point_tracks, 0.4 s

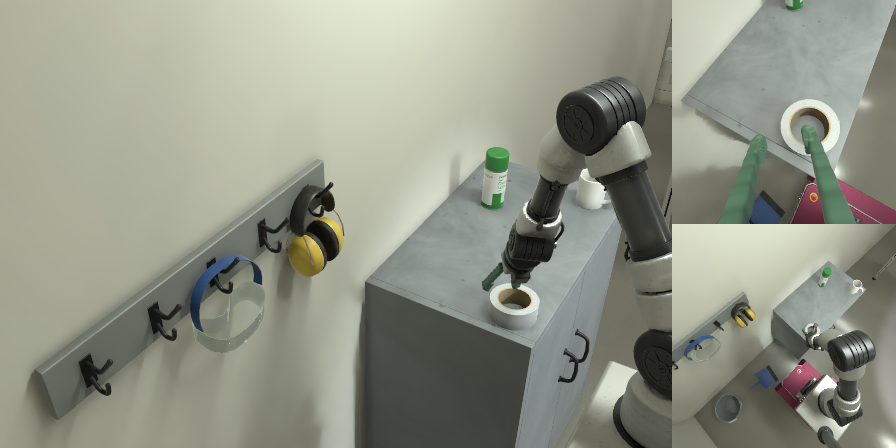R 374 134 1671, -1 38 93, 100 -6 4, 49. Camera 1212, -3 -82 -58
0: (513.1, 264.8, 1.560)
1: (485.6, 283.2, 1.670)
2: (515.6, 281.2, 1.673)

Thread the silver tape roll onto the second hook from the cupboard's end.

0: (506.6, 277.4, 1.616)
1: (481.5, 294.4, 1.726)
2: (508.4, 292.5, 1.728)
